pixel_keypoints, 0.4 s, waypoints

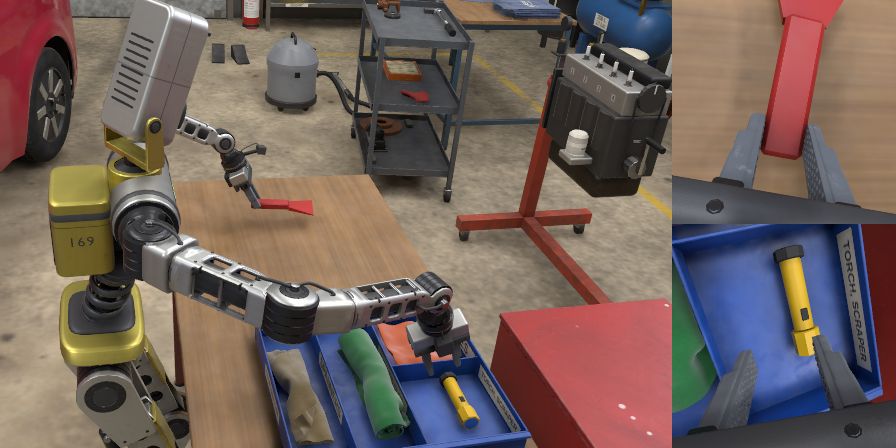R 213 278 1555, 19 74 65, 95 -31 7, 46. L -231 -67 2261, 40 78 48, 7 50 -87, 31. Base. Camera 1130, 7 -87 -49

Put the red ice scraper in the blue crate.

R571576530556648524588636527 L413404472429465466434456463
